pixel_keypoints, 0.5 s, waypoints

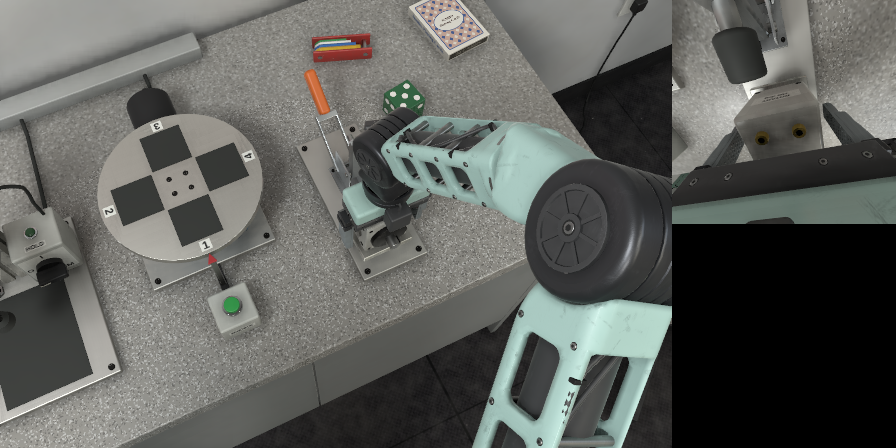R 68 1 971, 0 41 91, 91 -38 17, 103. Camera 949, 0 -40 -91

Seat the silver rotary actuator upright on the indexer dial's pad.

R547438503517509507567477499
